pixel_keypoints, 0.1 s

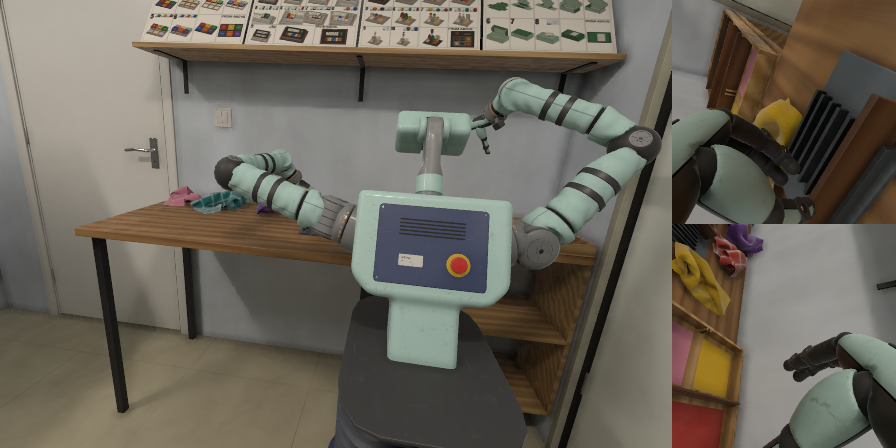R 426 -239 1034, 18 74 65, -70 -37 61, 81, tips 13 -10 103, 18 89 104, 3 90 105. L -101 -61 1248, 0 79 61, -99 -8 10, 20, tips 12 -23 104, 18 -56 105, 3 -56 105. Base. Camera 1158, 6 -96 -27

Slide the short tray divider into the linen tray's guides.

R637330500t500500500i500500500m500500500 L471434501468475500476475501t500499500i500500499m500500500 B500500500
